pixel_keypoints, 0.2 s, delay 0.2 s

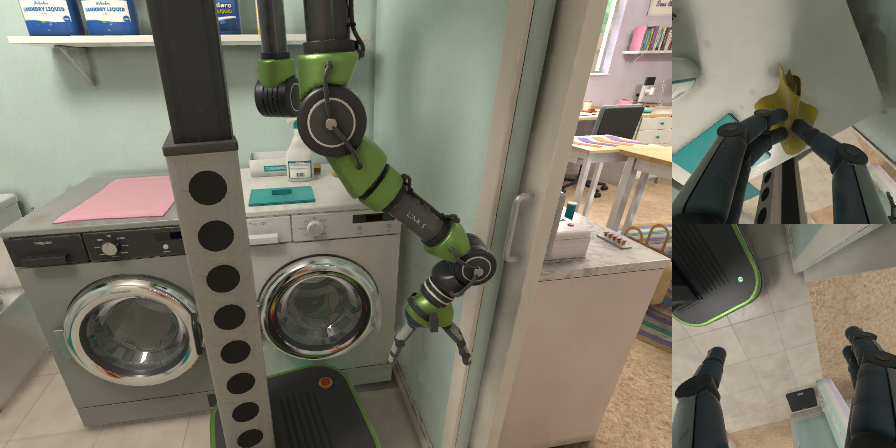R 190 271 738, 9 91 40, 100 -8 -5, 126, tips 0 -75 146, 12 74 147, -12 74 147. L 30 -250 1290, 3 91 42, 85 20 -49, 2, tips 0 16 145, 12 -4 146, -12 -2 146. Base. Camera 1282, -2 -91 -41

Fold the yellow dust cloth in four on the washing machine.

R591624500i500500500m500500500 L514344480516395493514394487t500492497i500506497m500507497 B500500500
